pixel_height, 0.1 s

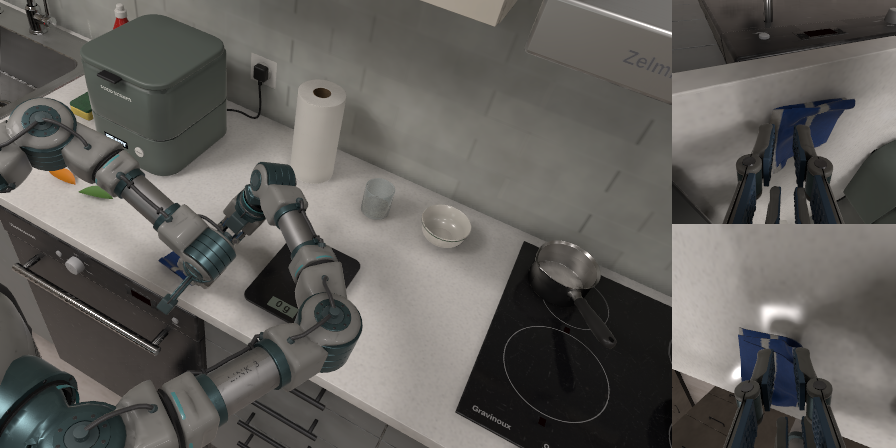R -114 878 787, -42 90 13, 79 43 -43, 16. L -158 889 696, -22 85 47, -79 -44 42, 16. Base. Camera 931, 10 71 70, 99 -14 0

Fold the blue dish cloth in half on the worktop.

R228234060500500500500 L195273044499500498514 B500500500
